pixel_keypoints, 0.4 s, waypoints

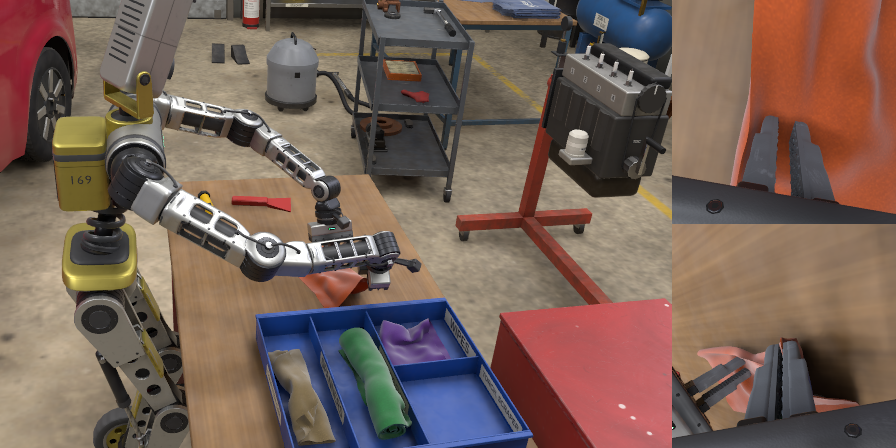R 88 136 1936, -9 40 91, 8 92 -39, 2. L -6 110 2081, 10 97 24, -96 15 -22, 11. Base. Camera 1130, 7 -87 -49

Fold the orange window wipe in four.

R540554505534580502534588503 L492496501489563501503560501 B500500500
